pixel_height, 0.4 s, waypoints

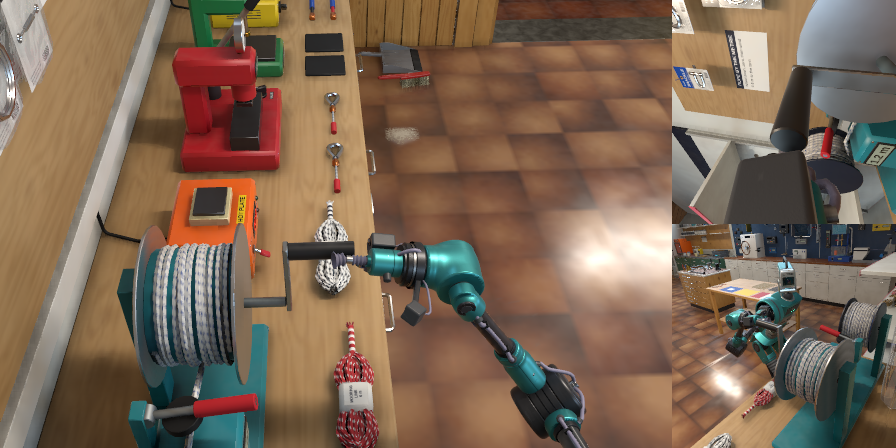R -7 717 701, -98 -20 -8, -22 94 25, 40. Camera 1094, 0 68 73, 100 1 0

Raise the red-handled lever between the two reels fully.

R298367294507489456500
